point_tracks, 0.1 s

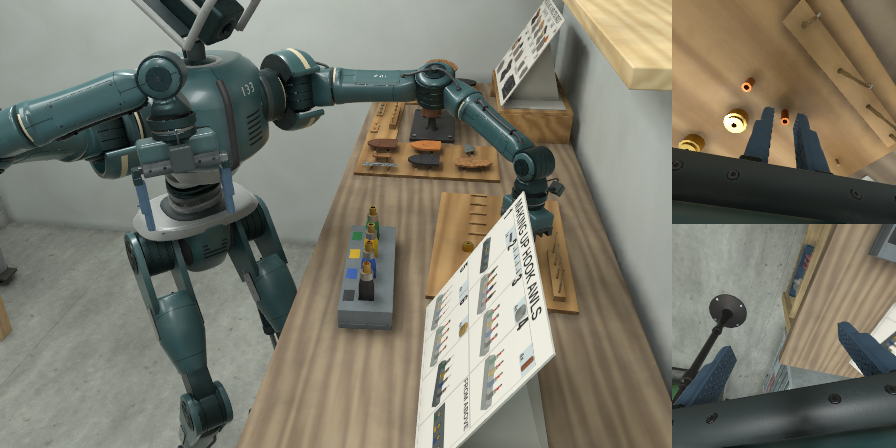R -221 -17 968, 10 92 38, 93 -22 30, 110. L 386 66 1328, 2 87 48, 35 45 -82, 22. Base. Camera 1565, -2 -87 -48
0: (174.1, 135.4, 0.922)
1: (146.4, 221.6, 0.949)
2: (231.5, 202.9, 0.987)
10: (527.1, 203.6, 1.270)
11: (525.8, 259.7, 1.310)
12: (513.9, 249.8, 1.345)
base: (0.000, 0.000, 0.000)

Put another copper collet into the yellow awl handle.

0: (174.1, 135.5, 0.922)
1: (146.3, 221.7, 0.949)
2: (231.4, 202.9, 0.987)
10: (526.8, 203.5, 1.270)
11: (522.3, 257.1, 1.319)
12: (516.6, 252.3, 1.336)
